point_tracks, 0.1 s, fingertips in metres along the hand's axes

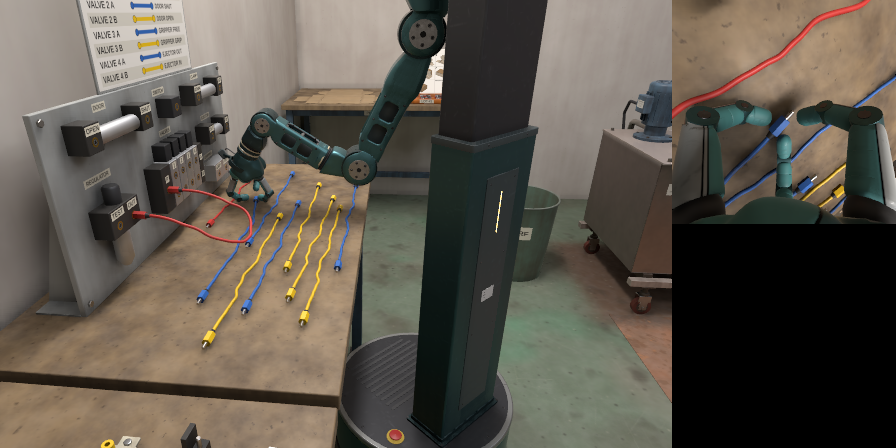R -233 -79 1329, 5 67 74, 90 -35 26, 32, tips 0 -24 136, 21 12 137, -21 12 137. Base. Camera 1290, -2 -91 -42
0: (246.1, 163.9, 1.239)
1: (245.4, 198.7, 1.322)
2: (262.6, 192.6, 1.335)
3 thumb: (0.000, -0.024, 0.136)
4 index: (0.021, 0.012, 0.137)
5 middle: (-0.021, 0.012, 0.137)
base: (0.000, 0.000, 0.000)

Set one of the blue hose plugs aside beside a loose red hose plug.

0: (246.6, 166.8, 1.229)
1: (245.6, 199.0, 1.319)
2: (262.5, 192.1, 1.333)
3 thumb: (0.000, -0.025, 0.136)
4 index: (0.021, 0.013, 0.137)
